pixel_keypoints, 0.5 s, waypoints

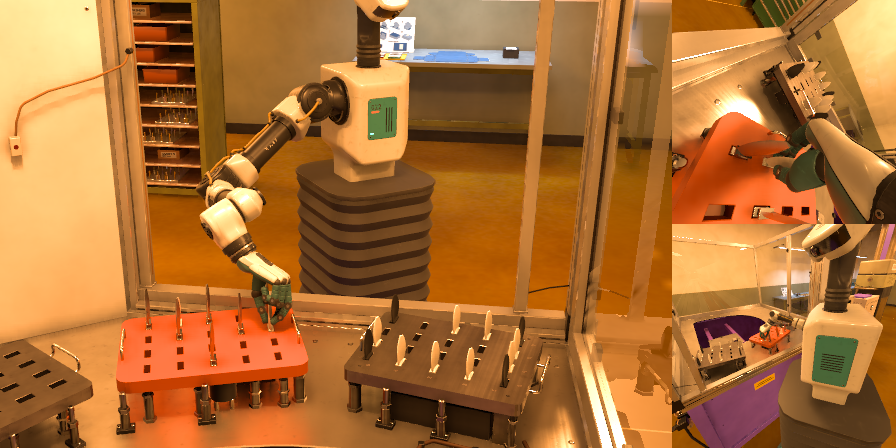R -134 192 1659, -3 100 5, 99 3 -10, 2, tips 15 36 124, 24 53 126, 6 54 125, -10 40 64, -21 40 57. Base. Camera 879, 0 -94 -35

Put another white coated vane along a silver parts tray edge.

R436546498430632498439633499t502513495i498491497m500493497r500500495l500500496 B500501500
